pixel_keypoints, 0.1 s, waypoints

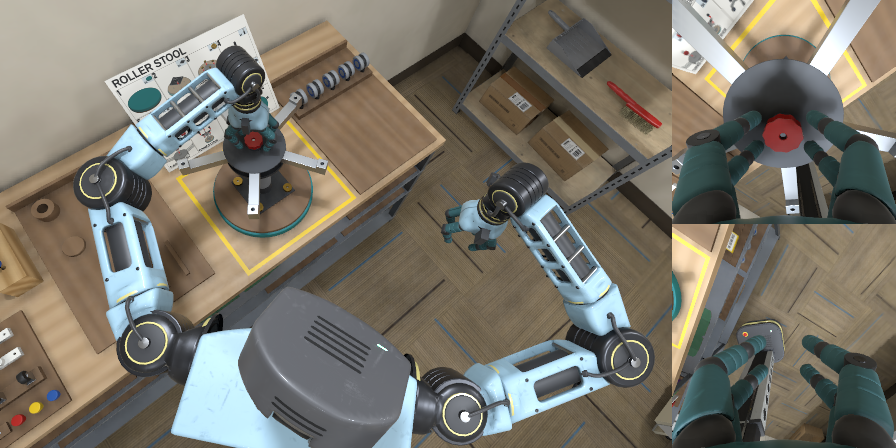R 271 24 804, -8 35 93, 95 31 -4, 36, tips 19 -26 131, 19 26 131, -19 26 131, -19 -26 131. L -196 -202 895, -10 35 93, 99 8 7, 46, tips 19 31 131, 19 -32 131, -19 -31 131, -19 31 131. Base. Camera 1861, 9 -35 -93

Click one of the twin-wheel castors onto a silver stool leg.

R650483500610508500638521500t500500499i500500500m500500500r500499500 L411324500429374500404370501t500499500i500501500m500501500r500500500 B500500500
